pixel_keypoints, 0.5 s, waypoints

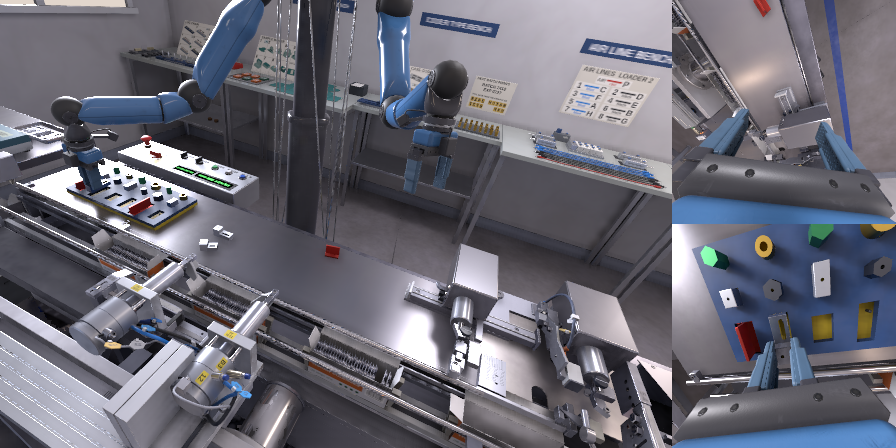R -742 -126 995, -20 75 63, 89 40 -20, 21. L 208 -91 757, -10 91 40, 81 -16 57, 94. Base. Camera 1523, 12 -81 -58

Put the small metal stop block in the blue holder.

R246387503256437501261441505 L599361500 B500500500
